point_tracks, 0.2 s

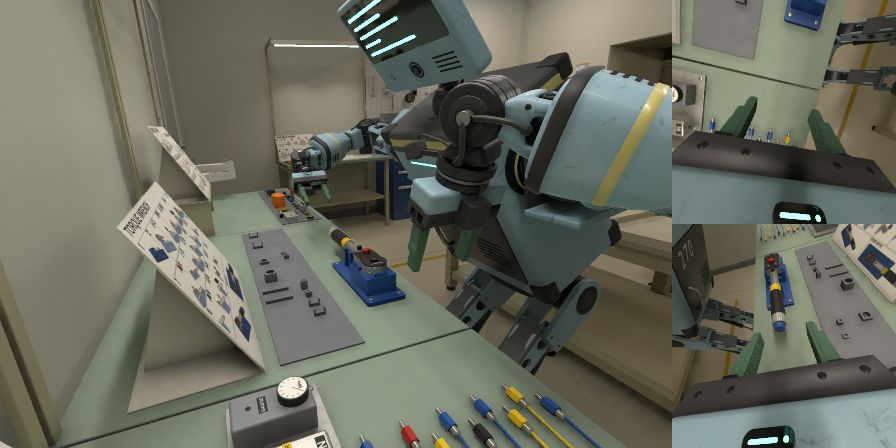R -57 -74 1068, 32 69 -65, -94 14 -31, 60. L 150 47 495, -6 83 56, 94 -15 31, 72. Base. Camera 368, -6 -96 -28
0: (306.6, 176.3, 1.147)
1: (328.8, 197.7, 1.080)
2: (304.3, 200.8, 1.056)
10: (459.6, 181.2, 0.428)
11: (464.2, 249.9, 0.510)
12: (410.6, 261.0, 0.481)
base: (0.000, 0.000, 0.000)

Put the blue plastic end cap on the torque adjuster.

0: (305.5, 172.8, 1.144)
1: (327.5, 194.9, 1.080)
2: (303.0, 198.0, 1.056)
10: (480.6, 181.1, 0.406)
11: (480.1, 251.3, 0.490)
12: (425.3, 263.0, 0.462)
